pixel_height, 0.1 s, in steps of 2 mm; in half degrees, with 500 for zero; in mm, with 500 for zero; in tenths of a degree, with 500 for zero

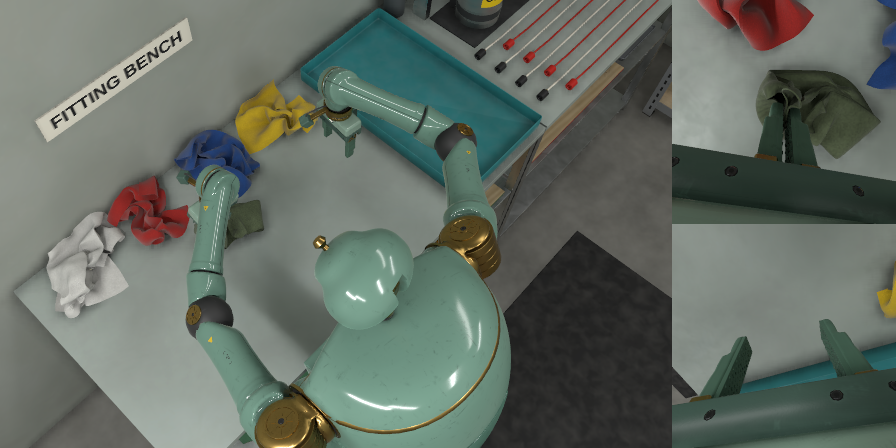R 15 1410 1032, 0 100 0, -64 0 77, 70. L -293 1466 843, -24 96 16, 71 6 70, 5. Base. Camera 2330, 1 87 49, 100 -1 0

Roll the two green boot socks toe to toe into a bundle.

R342138461500505500500 L214213434499504504495 B500500500
